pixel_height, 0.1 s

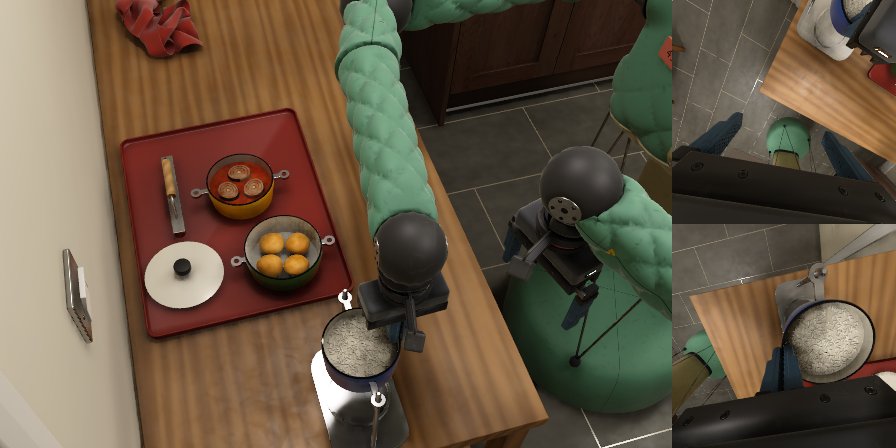R 87 967 518, -1 100 0, -96 -1 -29, 3. L 269 865 532, 0 100 0, -52 0 86, 110. Camera 1153, 0 81 59, 100 0 0

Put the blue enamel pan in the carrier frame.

R396333182500500501497 L539285288
